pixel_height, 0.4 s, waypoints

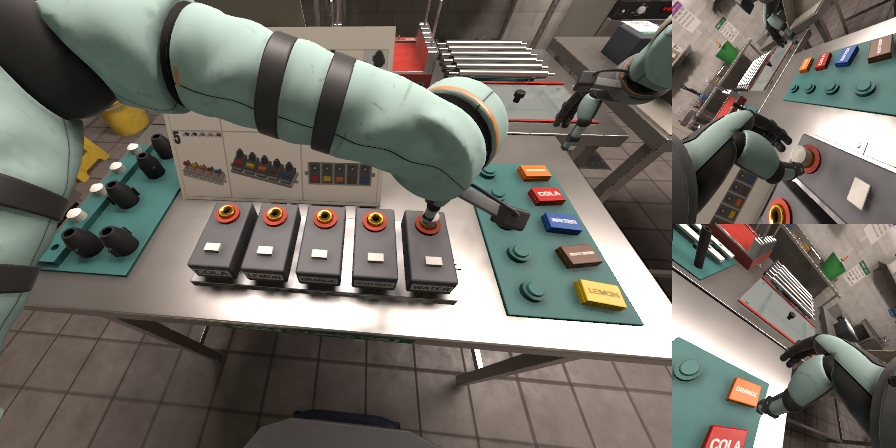R 415 292 419, 0 100 0, 35 0 94, 59, tips 13 3 105, 18 75 105, 4 75 105. L 138 302 251, 1 100 0, -48 1 -88, 28, tips 13 -19 105, 18 -60 106, 4 -58 105. Base. Head 5 37. Camera 407, -2 80 59, 100 3 0

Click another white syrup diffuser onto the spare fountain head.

R563131116500500500501t500500500i500500500m500500500 L340197117500496500515t500507500i500492500m500492500 B500500500
